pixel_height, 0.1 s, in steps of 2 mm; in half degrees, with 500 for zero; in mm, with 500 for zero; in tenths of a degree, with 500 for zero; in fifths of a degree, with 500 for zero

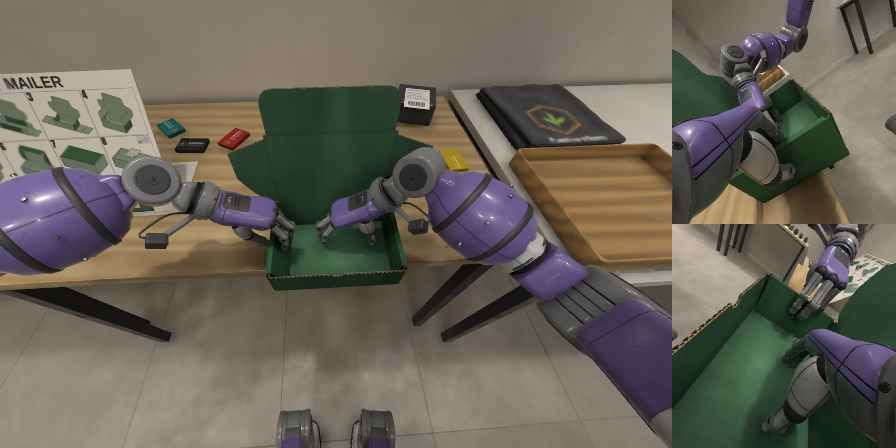R 26 464 282, 0 100 1, -100 -1 6, 81, tips 15 -2 125, 23 95 126, 6 94 124, -10 40 65. L -122 427 254, 23 97 2, -97 24 -7, 13, tips 16 -35 123, 24 -63 125, 6 -63 124, -10 -42 59. Base. Head 0 55. Camera 1261, 0 82 57, 100 0 0

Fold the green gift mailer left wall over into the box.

R347241395499500499499t500502500i500499500m500500501r500500500 L275241417500500504487t501490497i499506499m500504499r500500500 B500500500 E501499
